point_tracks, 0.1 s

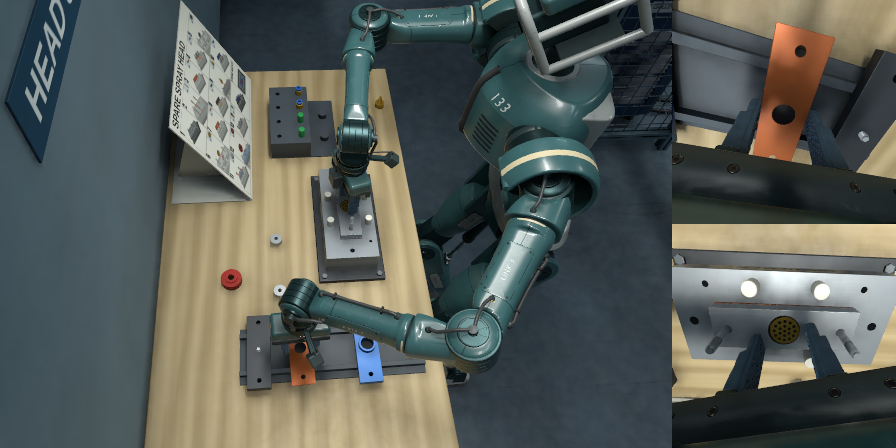R 27 -53 1331, -5 56 83, 35 79 -51, 44. L -73 249 1212, -5 56 83, -99 8 -11, 47. Base. Camera 1179, 5 -56 -83
0: (350.8, 165.0, 1.231)
1: (342.2, 188.4, 1.347)
2: (352.3, 210.2, 1.315)
10: (299.2, 320.4, 1.112)
11: (282.7, 347.1, 1.208)
12: (315.7, 343.7, 1.215)
base: (0.000, 0.000, 0.000)

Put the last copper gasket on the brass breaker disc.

0: (353.5, 152.3, 1.208)
1: (344.2, 177.4, 1.324)
2: (355.2, 199.1, 1.292)
10: (304.5, 301.7, 1.110)
11: (290.1, 329.7, 1.206)
12: (318.2, 326.8, 1.212)
